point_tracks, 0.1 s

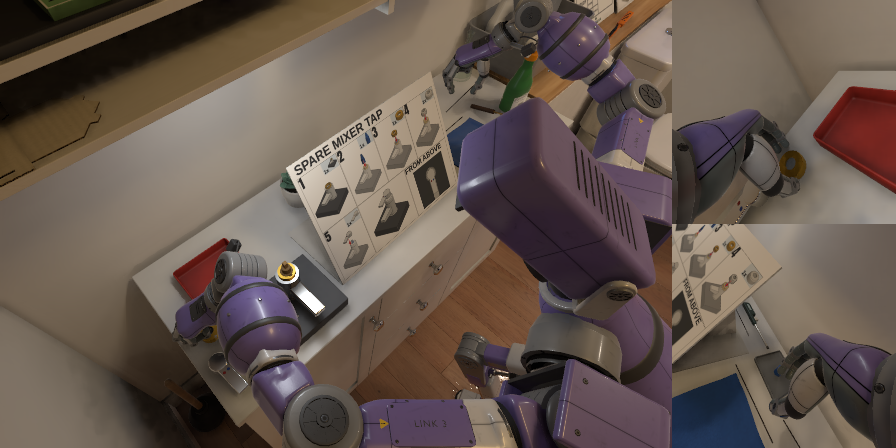R 326 -349 1053, 1 57 82, -98 -16 13, 38, tips 15 20 124, 24 73 126, 7 74 125, -10 40 66. L -259 212 829, 1 57 82, 94 -29 19, 47, tips 16 -16 125, 23 -79 126, 6 -78 125, -10 -40 66. Camera 825, -2 -57 -82
0: (474.2, 43.6, 0.955)
1: (473.5, 88.5, 1.050)
2: (450.4, 85.8, 1.057)
3: (0.015, 0.020, 0.124)
4: (0.024, 0.073, 0.126)
5: (0.007, 0.074, 0.125)
6: (-0.010, 0.040, 0.066)
10: (188.8, 303.5, 0.731)
11: (223.4, 322.5, 0.836)
12: (190.3, 333.7, 0.823)
13: (0.016, -0.016, 0.125)
14: (0.023, -0.079, 0.126)
15: (0.006, -0.078, 0.125)
16: (-0.010, -0.040, 0.066)

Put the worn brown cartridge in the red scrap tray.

0: (474.4, 43.5, 0.955)
1: (473.7, 88.5, 1.049)
2: (450.5, 85.8, 1.057)
5: (0.006, 0.073, 0.125)
10: (182.6, 295.1, 0.703)
11: (217.8, 316.5, 0.807)
12: (186.4, 326.8, 0.796)
13: (0.015, -0.019, 0.124)
14: (0.023, -0.076, 0.126)
15: (0.006, -0.075, 0.125)
